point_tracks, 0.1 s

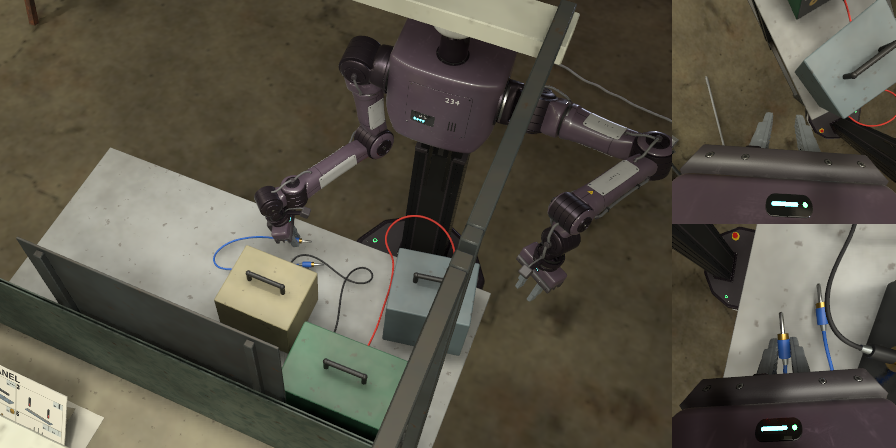R -120 46 2338, 31 52 79, -7 84 -53, 17. L 462 160 1915, -18 61 77, -56 -71 44, 32. Base. Camera 2046, 0 -53 -85
0: (279.5, 217.2, 2.243)
1: (295.0, 233.4, 2.348)
2: (293.8, 244.0, 2.328)
10: (544.6, 260.2, 1.823)
11: (518.5, 280.9, 1.926)
12: (532.6, 296.7, 1.904)
base: (0.000, 0.000, 0.000)

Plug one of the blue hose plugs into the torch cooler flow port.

0: (275.9, 214.1, 2.238)
1: (290.8, 234.3, 2.337)
2: (289.2, 240.0, 2.326)
10: (544.8, 260.1, 1.823)
11: (518.7, 280.9, 1.927)
12: (532.8, 296.7, 1.904)
